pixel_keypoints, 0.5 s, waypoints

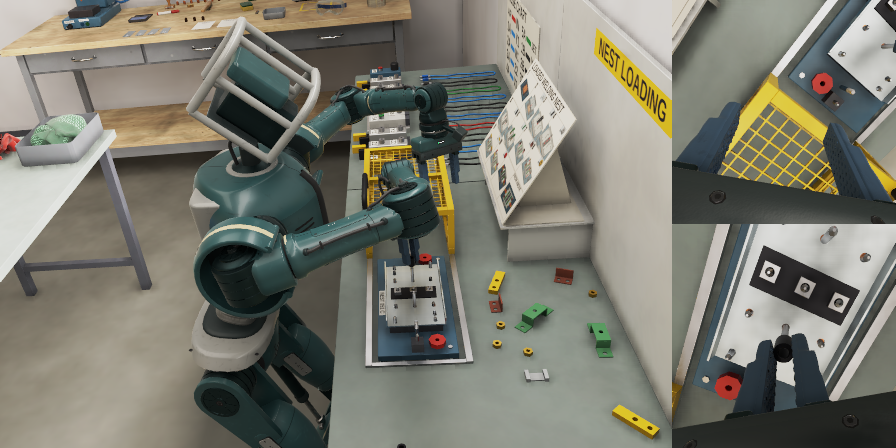R 173 77 1517, 18 89 42, -83 37 -41, 15. L 253 -100 1585, 17 91 38, -92 29 -28, 70. Base. Camera 986, -11 -84 -52

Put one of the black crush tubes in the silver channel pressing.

R566481502577547500570553504 L597366501587444501619429500 B500500500
